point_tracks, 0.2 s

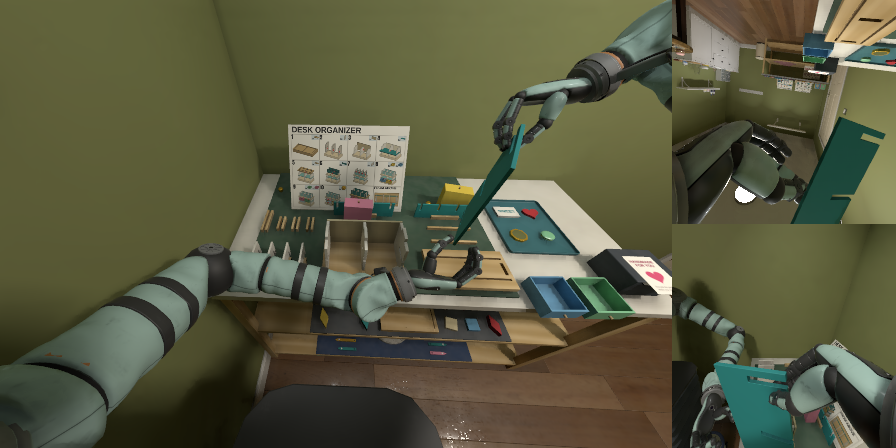R 283 -129 362, -37 90 24, -85 -44 30, 0, tips 12 32 104, 17 45 105, 3 45 105. L 234 42 423, 55 -84 5, -82 -52 24, 31, tips 13 -18 104, 18 -61 106, 3 -61 106. Base. Camera 1412, 0 -68 -74
0: (555.9, 63.7, 0.333)
1: (517.3, 145.0, 0.359)
2: (503.7, 140.9, 0.365)
3: (0.012, 0.032, 0.104)
4: (0.017, 0.045, 0.105)
5: (0.003, 0.045, 0.105)
10: (425.6, 299.7, 0.417)
11: (446.5, 238.3, 0.429)
12: (472.1, 252.9, 0.417)
13: (0.013, -0.018, 0.104)
14: (0.018, -0.061, 0.106)
15: (0.003, -0.061, 0.106)
base: (0.000, 0.000, 0.000)

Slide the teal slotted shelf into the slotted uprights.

0: (556.1, 63.6, 0.333)
1: (517.4, 144.9, 0.358)
2: (503.9, 140.9, 0.364)
3: (0.013, 0.049, 0.097)
4: (0.016, 0.033, 0.101)
5: (0.003, 0.040, 0.103)
10: (433.0, 300.9, 0.416)
11: (446.7, 237.7, 0.434)
12: (474.1, 249.9, 0.419)
13: (0.013, -0.017, 0.104)
14: (0.018, -0.061, 0.105)
15: (0.003, -0.062, 0.105)
